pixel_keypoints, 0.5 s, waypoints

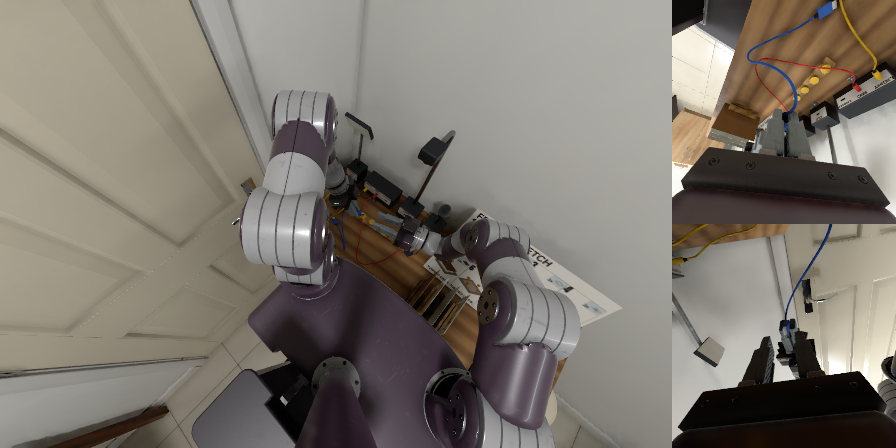R 136 -11 797, -89 -40 24, -46 79 -41, 31. L 59 -44 805, 40 52 76, 30 -86 42, 9. Base. Camera 932, 0 -44 -90

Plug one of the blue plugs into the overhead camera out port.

R572514513539487501535503506 L503446500519478494517485500 B500500500
